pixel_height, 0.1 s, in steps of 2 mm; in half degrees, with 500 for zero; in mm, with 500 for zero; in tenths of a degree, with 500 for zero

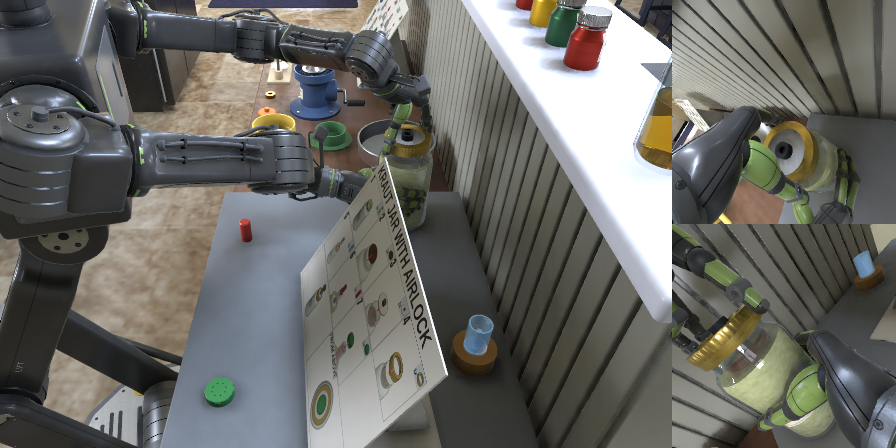R 137 644 907, 79 24 56, 58 -1 -82, 96, tips 15 -14 122, 21 109 122, 4 108 125, -12 106 122, -28 102 104. L 142 540 910, 1 100 0, -72 1 -70, 96, tips 15 12 123, 23 -105 125, 6 -106 126, -10 -40 66, -22 -39 59. Base. Camera 1540, 0 64 77, 100 0 0

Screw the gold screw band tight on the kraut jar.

R400181448500500500496t498520503i500479505m500486501r500493502l500500500 L406137500500500500499t500495501i500503500m500502500r500500500l500500500 B500500500
